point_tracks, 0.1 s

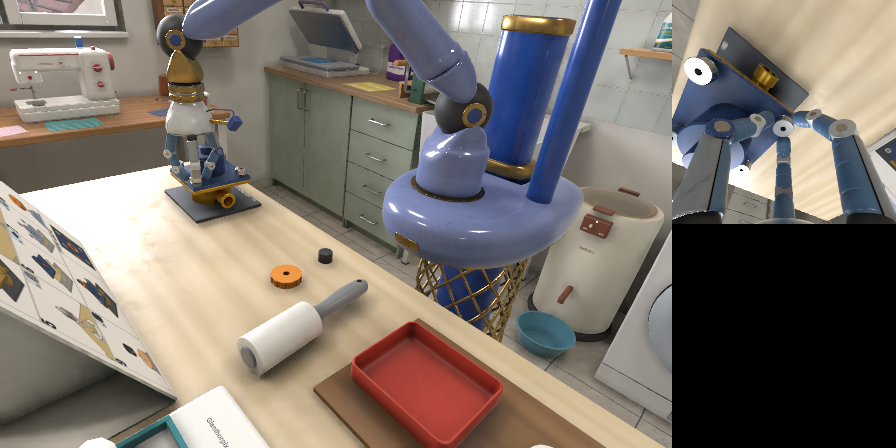R -280 -97 813, -6 87 48, -66 33 -68, 27, tips 0 -21 146, 18 10 146, -20 11 146. Base. Camera 410, 6 -88 -48
0: (188.3, 114.3, 0.755)
1: (205.5, 171.5, 0.829)
2: (184.6, 177.3, 0.797)
3: (0.000, -0.021, 0.146)
4: (0.018, 0.010, 0.146)
5: (-0.020, 0.011, 0.146)
base: (0.000, 0.000, 0.000)

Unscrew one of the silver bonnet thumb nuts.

0: (188.4, 114.4, 0.755)
1: (206.8, 171.3, 0.831)
2: (183.5, 177.8, 0.795)
3: (0.000, -0.024, 0.147)
4: (0.021, 0.012, 0.147)
5: (-0.022, 0.013, 0.147)
